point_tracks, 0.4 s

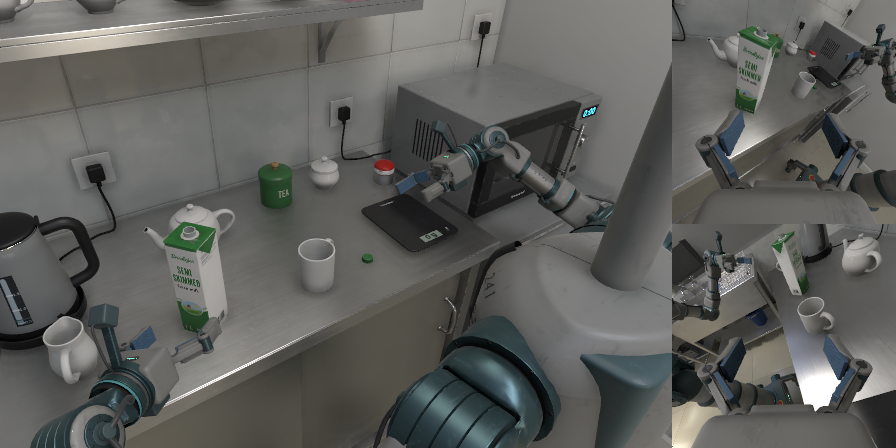R 153 -63 979, -83 51 -22, -37 -21 91, 96. L -220 151 677, 18 -33 92, 95 -17 -25, 96. Camera 730, 3 -81 -58
0: (453.3, 164.5, 1.005)
1: (423.7, 196.9, 0.926)
2: (395.2, 188.7, 1.031)
10: (133.8, 381.4, 0.566)
11: (217.8, 322.8, 0.662)
12: (147.6, 332.2, 0.691)

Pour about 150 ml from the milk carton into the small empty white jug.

0: (453.6, 164.6, 1.005)
1: (424.0, 196.9, 0.926)
2: (395.5, 188.7, 1.031)
10: (120.8, 330.8, 0.632)
11: (204.4, 291.0, 0.725)
12: (139.4, 283.7, 0.754)
